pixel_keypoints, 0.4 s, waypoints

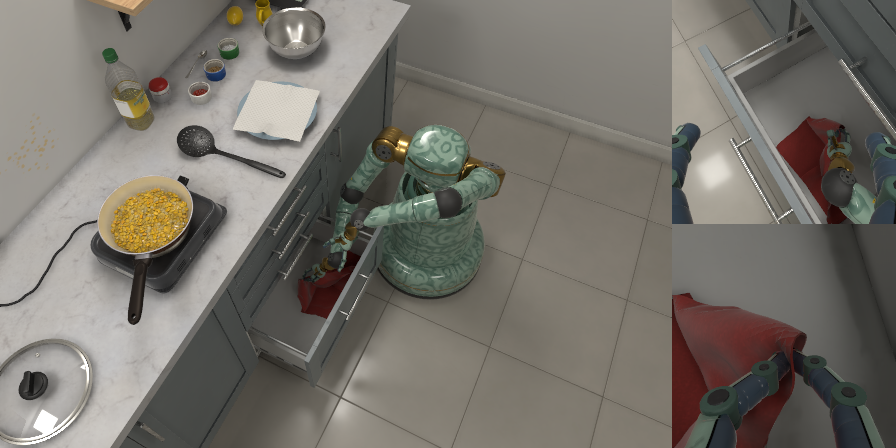R -115 209 2110, -68 47 56, -62 -77 -11, 0, tips 0 -1 97, 0 5 99. L -11 104 1725, -50 68 54, -47 -73 49, 83, tips 0 48 97, 0 -48 97. Camera 2193, -3 -54 -84

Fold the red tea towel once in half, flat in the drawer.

R490559500t500516490i500474483 L515510500t500499500i500500500
